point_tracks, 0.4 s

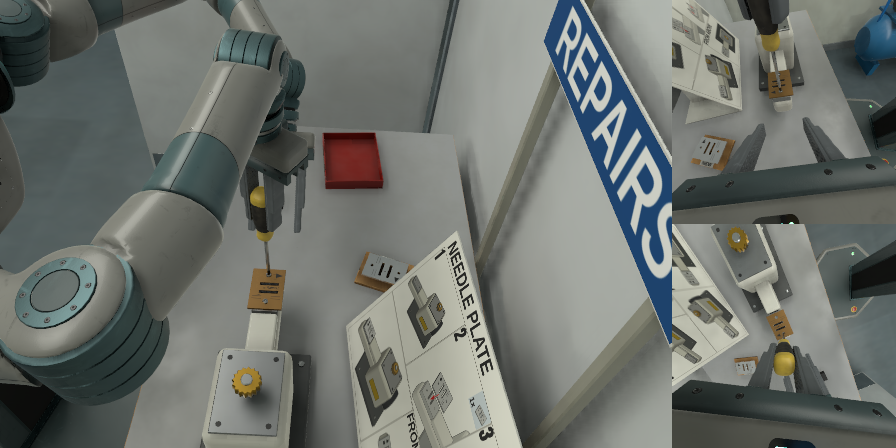R -108 -13 813, -5 65 76, -83 -45 34, 29. L -110 1 979, -5 99 12, -100 -5 -2, 70. Base. Camera 870, 4 -66 -75
0: (258.0, 154.3, 0.723)
1: (275.7, 221.7, 0.805)
2: (250.1, 207.2, 0.822)
10: (276.6, 156.4, 0.965)
11: (249.0, 222.2, 0.978)
12: (298.8, 224.7, 0.980)
base: (0.000, 0.000, 0.000)

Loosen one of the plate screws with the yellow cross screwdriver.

0: (258.6, 154.5, 0.725)
1: (268.8, 217.1, 0.813)
2: (257.3, 212.5, 0.818)
10: (276.7, 156.5, 0.965)
11: (249.1, 222.3, 0.978)
12: (298.9, 224.8, 0.980)
